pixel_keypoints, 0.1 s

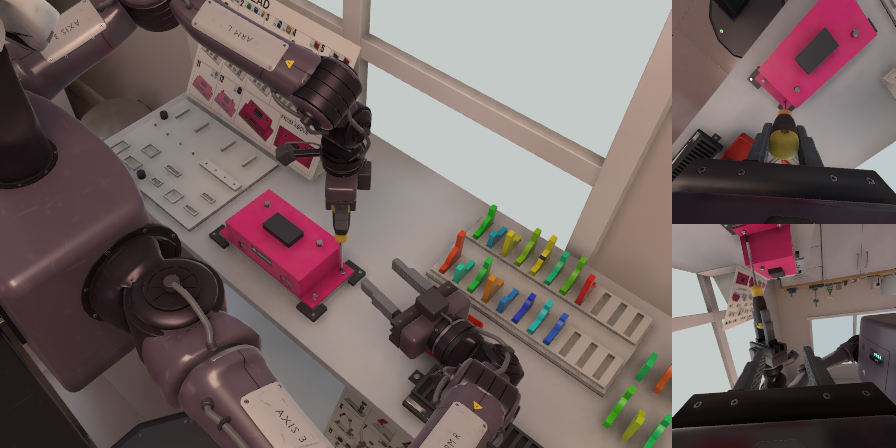R 71 79 971, -62 -57 54, -78 45 -43, 50. L 10 -17 1107, 0 63 77, 5 -77 63, 31. Base. Camera 1038, 0 -63 -77

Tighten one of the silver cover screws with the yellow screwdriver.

R604658500 L505411503506479494505493511 B500500500
